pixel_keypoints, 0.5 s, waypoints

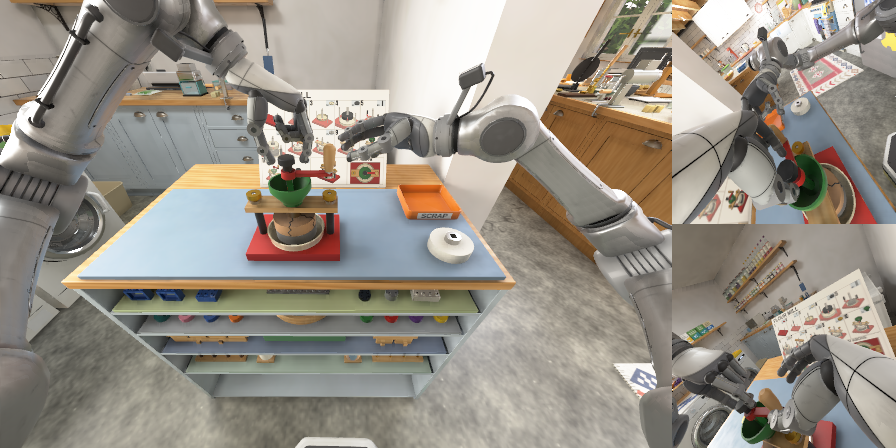R 27 -143 416, -93 34 12, -14 -63 76, 48, tips 13 18 134, 26 83 135, 6 82 136, -11 44 72. L -89 -123 407, 0 77 64, -99 10 -12, 26, tips 14 -21 134, 16 -80 135, 7 -47 80, -11 -44 71. Camera 385, 0 -77 -63

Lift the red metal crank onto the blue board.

R558355508499405503494383512t500500500i500501500m500500500r500500500 L439282500438399501461397499t499500500i500500500m500500500r500500499
